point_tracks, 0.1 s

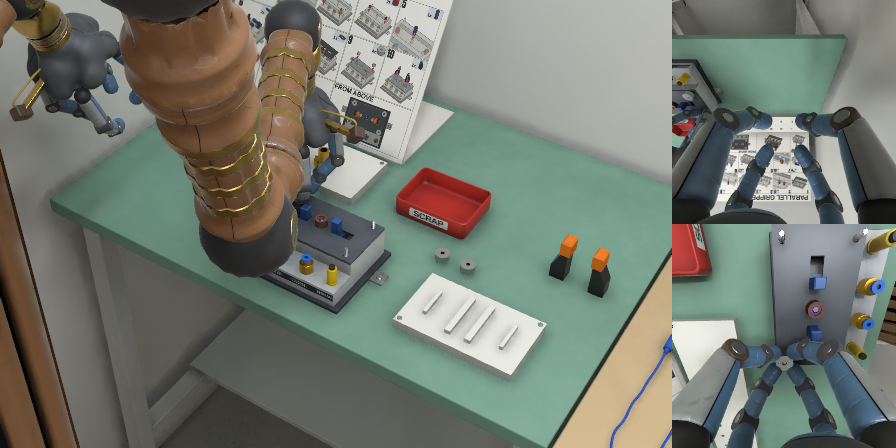R -60 -60 1622, 0 76 65, -98 12 -13, 18, tips 0 -19 177, 20 -1 178, 0 19 178, -17 0 176. L -336 -182 1542, 26 41 87, -94 33 12, 50, tips 0 35 179, 35 0 179, 0 -35 179, -34 0 179. Base. Camera 1102, 0 -75 -66
0: (295.3, 122.4, 1.543)
1: (309.2, 183.4, 1.624)
2: (285.2, 186.1, 1.619)
3: (0.000, -0.019, 0.177)
4: (0.020, -0.001, 0.178)
5: (0.000, 0.019, 0.178)
6: (-0.017, 0.000, 0.176)
10: (72.9, 58.2, 1.437)
11: (90.3, 110.1, 1.547)
12: (132.5, 94.2, 1.538)
13: (0.000, 0.035, 0.179)
14: (0.035, 0.000, 0.179)
15: (0.000, -0.035, 0.179)
16: (-0.034, 0.000, 0.179)
base: (0.000, 0.000, 0.000)

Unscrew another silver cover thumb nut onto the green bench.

0: (295.1, 121.7, 1.542)
1: (303.5, 181.4, 1.626)
2: (291.1, 186.7, 1.616)
3: (0.000, -0.011, 0.173)
4: (0.005, 0.001, 0.170)
5: (0.003, 0.005, 0.170)
6: (-0.003, -0.001, 0.168)
10: (72.9, 58.2, 1.437)
11: (90.4, 110.0, 1.547)
12: (132.3, 94.3, 1.538)
13: (0.000, 0.034, 0.178)
14: (0.035, 0.000, 0.178)
15: (0.000, -0.034, 0.178)
16: (-0.034, 0.000, 0.178)
